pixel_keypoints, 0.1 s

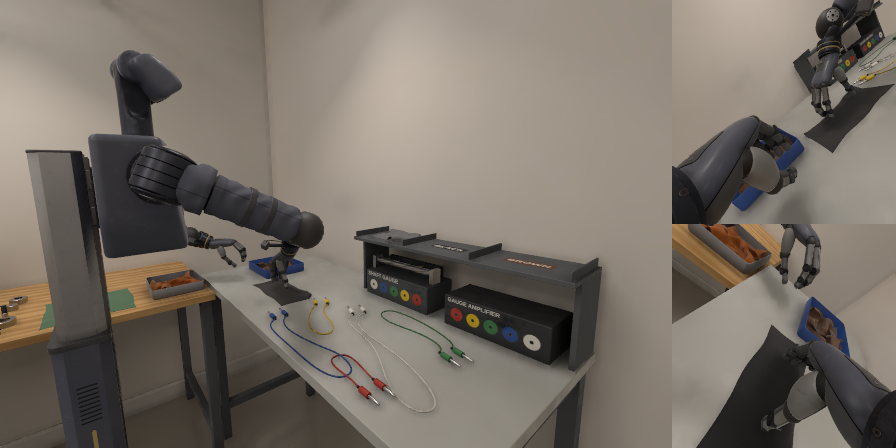R -214 220 1203, 2 99 15, -57 -11 81, 90, tips 15 -6 125, 21 99 125, 4 99 125, -13 100 122, -27 98 106. L -411 157 1323, 52 84 14, -84 54 -10, 25, tips 15 -27 124, 21 -67 125, 4 -67 126, -13 -67 121, -28 -70 109. Base. Camera 432, -2 -99 -15

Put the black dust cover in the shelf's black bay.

R442540501450591505438581497t500500500i500500500m500500500r500500500l499501500 L386519500396560500408549501t500500501i500500500m500500500l500500500 B500500500
